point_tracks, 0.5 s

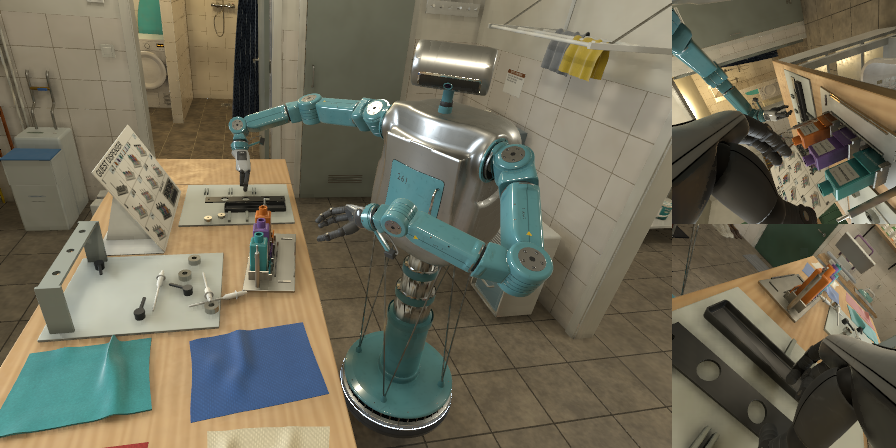R -340 -138 1562, -8 87 49, 20 50 -84, 33, tips 16 14 113, 15 80 114, 6 44 74. L -35 14 1060, -92 36 17, 4 51 -86, 59, tips 15 -10 125, 24 -84 126, 7 -84 126. Base. Camera 740, 8 -87 -49
0: (243.4, 156.1, 1.502)
1: (244.3, 183.4, 1.584)
2: (244.5, 189.4, 1.539)
3: (0.016, 0.014, 0.113)
4: (0.015, 0.080, 0.114)
5: (0.006, 0.044, 0.074)
10: (365.0, 211.4, 1.040)
11: (321.5, 237.0, 1.027)
12: (321.0, 220.7, 1.094)
13: (0.015, -0.010, 0.125)
14: (0.024, -0.084, 0.126)
15: (0.007, -0.084, 0.126)
base: (0.000, 0.000, 0.000)

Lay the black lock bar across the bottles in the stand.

0: (243.3, 162.7, 1.514)
1: (244.1, 189.5, 1.594)
2: (244.4, 195.3, 1.553)
3: (0.015, 0.016, 0.111)
4: (0.015, 0.076, 0.109)
10: (364.9, 211.5, 1.040)
11: (321.4, 237.1, 1.027)
12: (320.9, 220.7, 1.094)
14: (0.024, -0.083, 0.126)
15: (0.007, -0.084, 0.125)
